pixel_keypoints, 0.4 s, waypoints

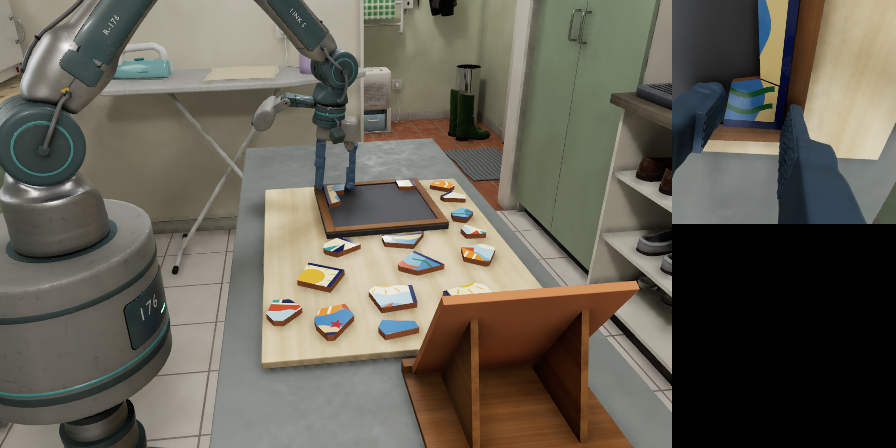R -28 -91 1220, -10 89 44, -99 -10 -1, 49. Base. Camera 1355, -2 -90 -44

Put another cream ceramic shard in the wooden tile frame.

R491344493502427493471421493 B500500500
